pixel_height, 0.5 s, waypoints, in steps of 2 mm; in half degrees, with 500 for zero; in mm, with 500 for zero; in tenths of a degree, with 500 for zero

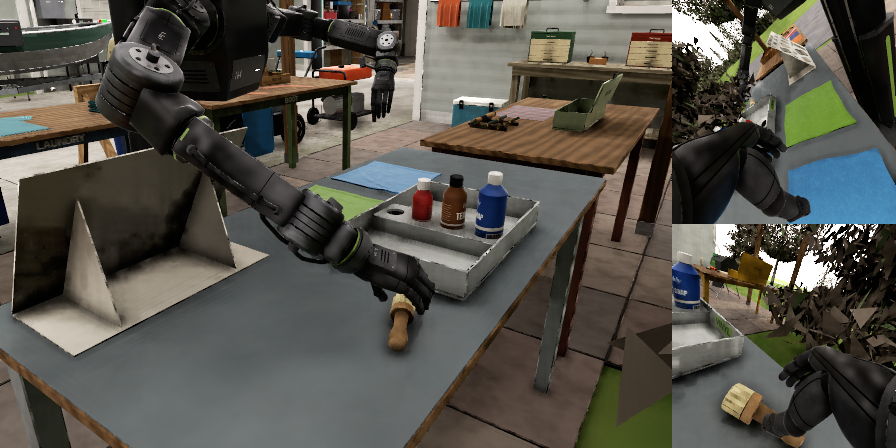R 100 389 676, 21 90 37, 97 -14 -22, 44, tips 12 11 105, 18 67 106, 3 68 105, -11 68 102, -23 70 92. L 122 254 1502, 0 100 0, 22 0 98, 60, tips 13 -3 104, 17 -76 105, 3 -76 105, -11 -76 102, -23 -78 91. Base. Camera 1260, 0 37 93, 100 0 0

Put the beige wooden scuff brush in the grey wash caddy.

R399324409499500500500t500500500m500500500r500500500l500500499 L377111503500500500499t500500500i500500500m500500500r500500500l500500500 B500500500
